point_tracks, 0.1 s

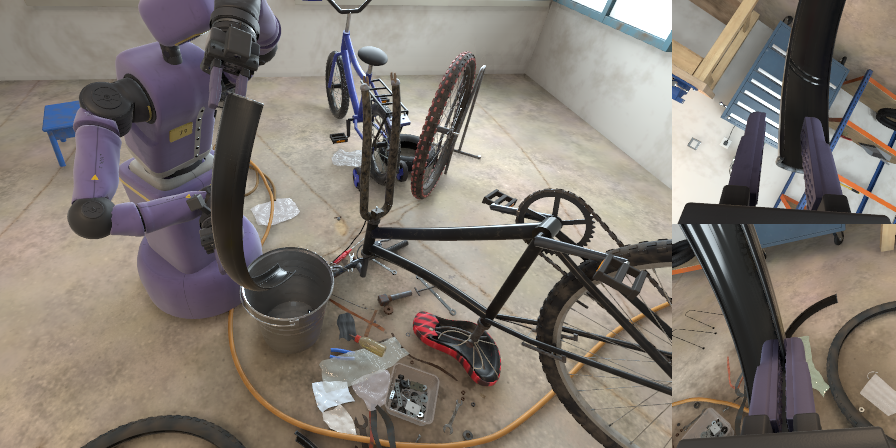R -214 83 725, 33 77 -55, -94 30 -15, 3. L -155 -172 527, -7 99 -13, 85 13 50, 23. Camera 1158, 3 -73 -68
0: (215.4, 218.7, 0.791)
1: (230.6, 263.9, 0.727)
2: (219.1, 267.6, 0.724)
10: (234.5, 23.3, 0.543)
11: (240.4, 105.7, 0.538)
12: (209.8, 96.8, 0.516)

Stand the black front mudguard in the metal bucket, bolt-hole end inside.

0: (215.8, 218.0, 0.793)
1: (230.4, 263.1, 0.729)
2: (220.1, 266.4, 0.726)
10: (234.5, 33.5, 0.543)
11: (240.5, 115.8, 0.538)
12: (209.9, 107.3, 0.517)
